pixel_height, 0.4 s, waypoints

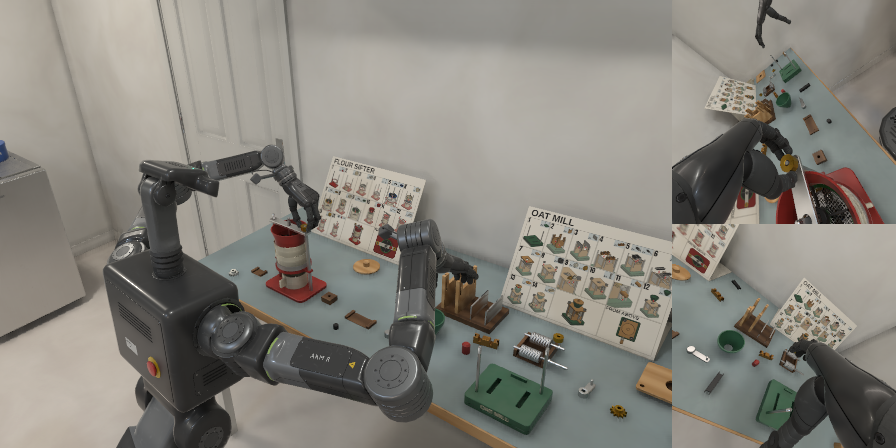R 194 719 1027, 0 100 0, 70 0 71, 96, tips 13 -27 114, 21 122 114, 4 122 115, -13 123 111, -29 119 91. L -136 744 1453, 3 100 0, -82 2 57, 23, tips 15 -26 124, 24 -65 126, 7 -64 126, -10 -43 56, -22 -41 51. Base. Camera 991, -3 46 89, 100 6 0

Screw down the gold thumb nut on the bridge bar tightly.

R440293272t502499499i500500499m500500500r500500500l500500500 L304224247500500500511t500504500i500494500m500492500r500502503l500501503 B500500500
